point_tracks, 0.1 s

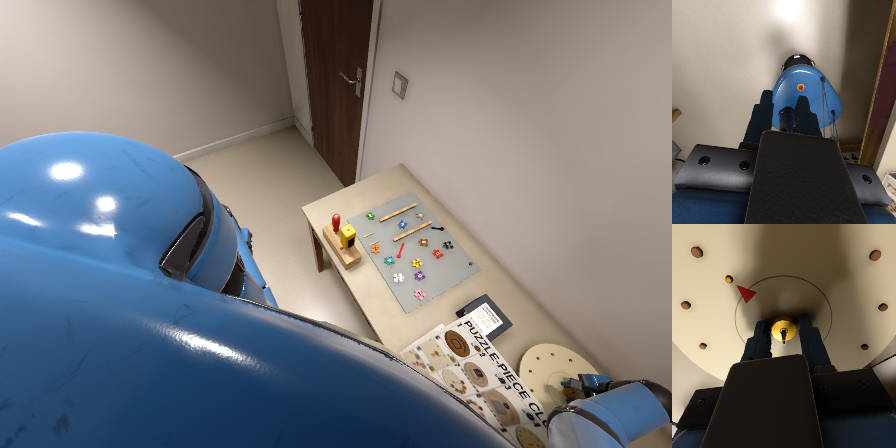R 712 511 732, 0 52 85, -11 85 -52, 34. L -306 99 809, 0 52 85, 99 -13 8, 26. Base. Camera 938, 0 -52 -85
0: (608.3, 395.4, 0.630)
1: (566.8, 381.5, 0.746)
2: (573.8, 403.0, 0.718)
10: (230.2, 235.6, 0.707)
11: (250.5, 251.7, 0.811)
12: (236.5, 253.6, 0.808)
base: (0.000, 0.000, 0.000)

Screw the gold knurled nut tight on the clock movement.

0: (608.6, 395.5, 0.629)
1: (563.3, 382.1, 0.744)
2: (577.8, 402.5, 0.718)
10: (230.2, 235.6, 0.707)
11: (250.4, 251.7, 0.811)
12: (236.5, 253.6, 0.808)
